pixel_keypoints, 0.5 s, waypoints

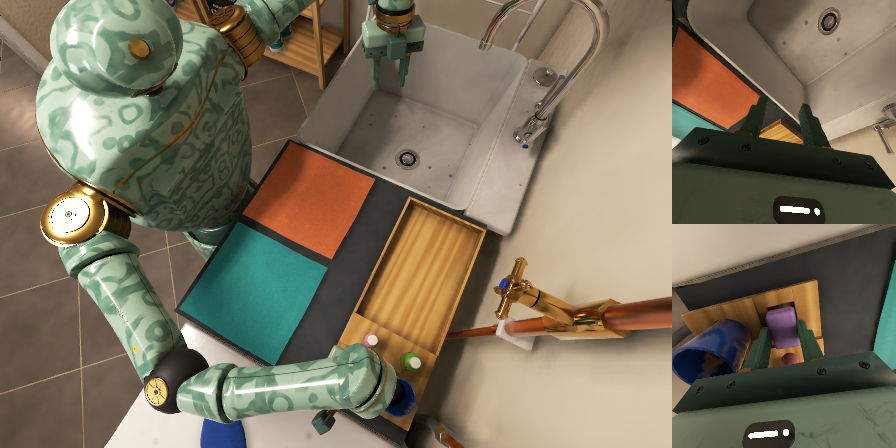R 38 286 637, 1 36 93, -88 -43 18, 36. L 113 -307 706, 6 51 86, 99 -15 2, 45. Base. Camera 745, -3 -35 -94

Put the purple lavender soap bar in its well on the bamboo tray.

R520722521529726518508707517 L556201499566283500536289500 B500500500
